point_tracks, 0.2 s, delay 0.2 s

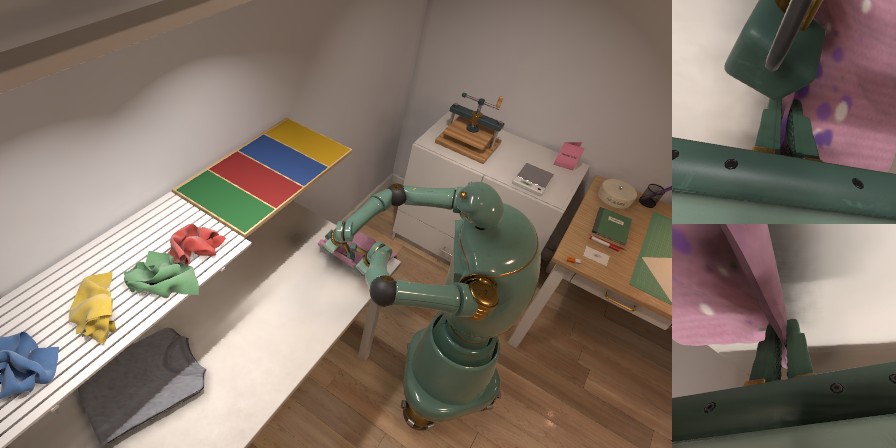R -30 99 1984, -32 34 88, -62 63 -47, 7. L 91 175 1924, -34 31 89, 62 -63 46, 8. Base. Camera 2302, 8 -71 -70
0: (337.1, 237.8, 1.878)
1: (329.9, 244.7, 1.990)
2: (325.8, 249.0, 1.978)
10: (369.4, 258.8, 1.818)
11: (359.5, 263.8, 1.931)
12: (355.4, 268.4, 1.918)
base: (0.000, 0.000, 0.000)

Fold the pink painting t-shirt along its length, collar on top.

0: (336.9, 237.9, 1.878)
1: (329.5, 245.0, 1.990)
2: (325.9, 248.8, 1.978)
10: (369.3, 259.0, 1.818)
11: (359.3, 264.0, 1.930)
12: (355.4, 268.5, 1.918)
base: (0.033, 0.073, 0.001)
